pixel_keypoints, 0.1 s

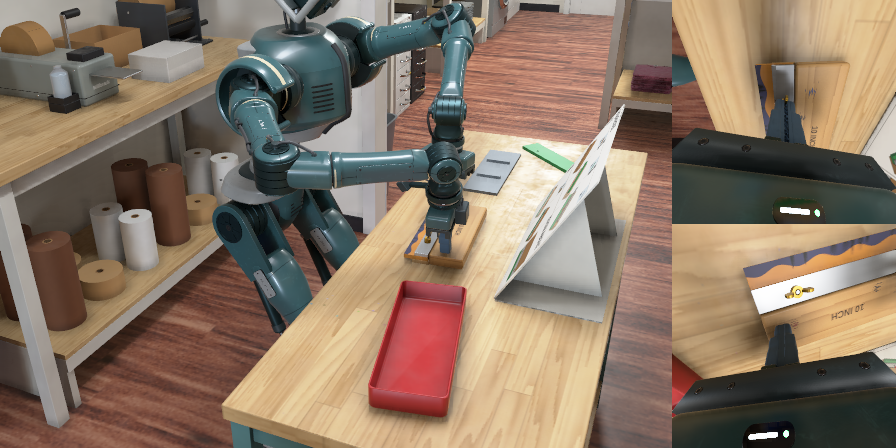R 219 44 1471, 12 74 66, 34 -65 68, 0. L 242 -51 1627, 3 89 46, 81 25 -54, 2. Base. Camera 760, -3 -89 -46

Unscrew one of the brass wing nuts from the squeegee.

R606465501606540499609527502 L610388500611464501604463499 B500500500
